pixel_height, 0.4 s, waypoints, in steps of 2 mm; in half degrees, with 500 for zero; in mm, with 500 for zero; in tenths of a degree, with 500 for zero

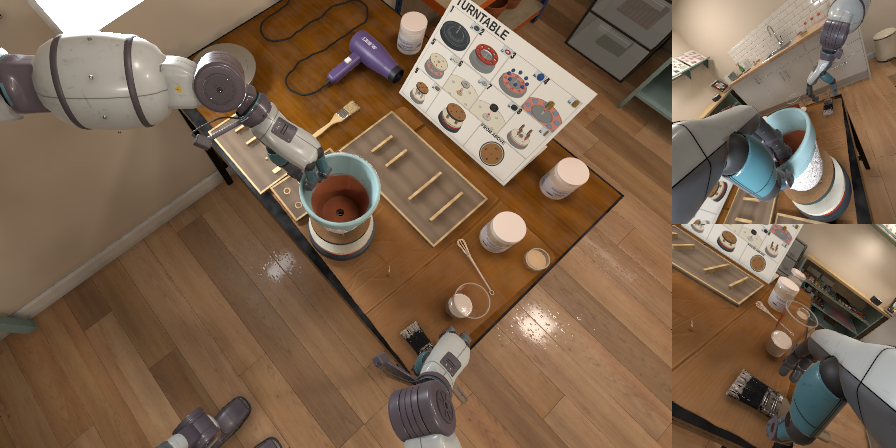R 208 885 8, 0 100 1, 79 0 61, 67, tips 21 14 153, 34 101 154, 9 101 155. L -72 699 356, 13 99 -5, -91 14 39, 0, tips 22 -48 152, 34 -67 154, 9 -67 154. Base. Camera 1695, -1 94 34, 100 1 0

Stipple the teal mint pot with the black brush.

R432353404500500500503t500499500i500501500m500501500 L305177497500500500500t502484494i499506498m499509495 B500500500
